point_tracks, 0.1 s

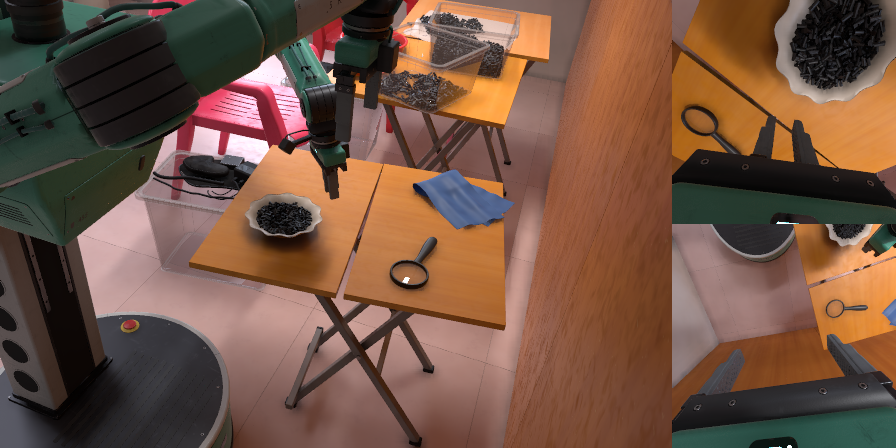R 32 -157 865, -6 81 58, 36 -53 77, 110. L -10 -76 1325, 9 80 59, -33 -53 78, 22. Camera 1453, 6 -81 -58
0: (364.7, 32.2, 0.795)
1: (341.3, 133.0, 0.815)
2: (370.9, 98.3, 0.915)
10: (325.3, 141.3, 1.254)
11: (327.6, 184.4, 1.341)
12: (333.8, 193.7, 1.309)

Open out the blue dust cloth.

0: (364.5, 32.0, 0.795)
1: (341.3, 132.8, 0.815)
2: (370.9, 98.0, 0.915)
10: (327.6, 140.2, 1.244)
11: (330.0, 183.7, 1.332)
12: (336.7, 192.9, 1.299)
